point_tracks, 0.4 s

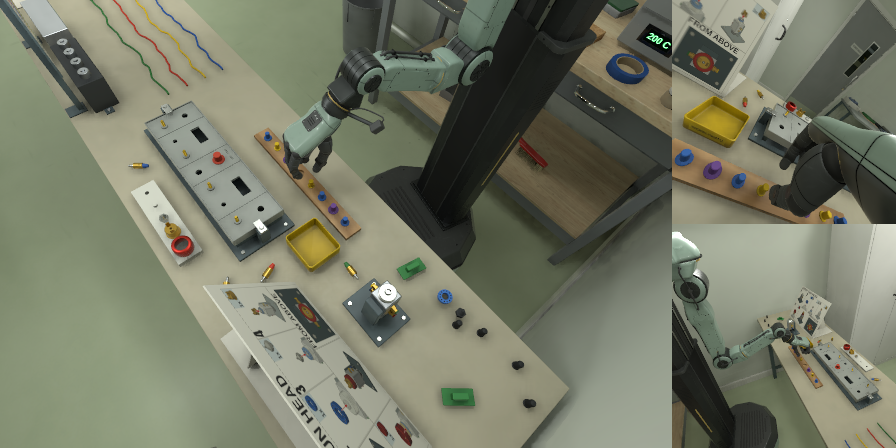R -68 -129 883, -10 49 87, -88 37 -31, 14, tips 19 32 149, 21 79 150, 8 52 89, -13 49 80. Camera 799, 4 -47 -88
0: (308.3, 134.3, 0.779)
1: (313.0, 167.0, 0.888)
2: (300.1, 171.6, 0.878)
3: (0.019, 0.032, 0.149)
4: (0.021, 0.079, 0.150)
5: (0.008, 0.052, 0.089)
6: (-0.013, 0.049, 0.080)

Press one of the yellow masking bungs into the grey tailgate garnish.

0: (310.5, 146.2, 0.812)
1: (315.1, 176.3, 0.922)
2: (302.7, 181.0, 0.911)
3: (0.020, 0.032, 0.149)
4: (0.020, 0.079, 0.150)
5: (0.007, 0.053, 0.089)
6: (-0.014, 0.049, 0.080)
